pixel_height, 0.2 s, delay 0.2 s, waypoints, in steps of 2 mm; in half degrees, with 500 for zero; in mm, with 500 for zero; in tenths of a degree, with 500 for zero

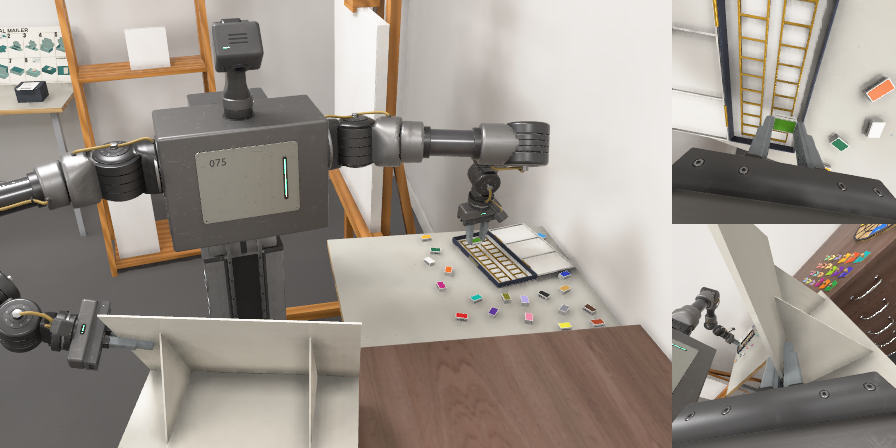R -332 732 826, 96 27 11, -4 50 -87, 3. L 404 942 1506, 4 99 13, -96 7 -27, 29. Base. Camera 1798, 0 51 86, 100 0 0

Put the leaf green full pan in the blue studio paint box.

R146340533500500500497 L475238423501492499495 B500500500
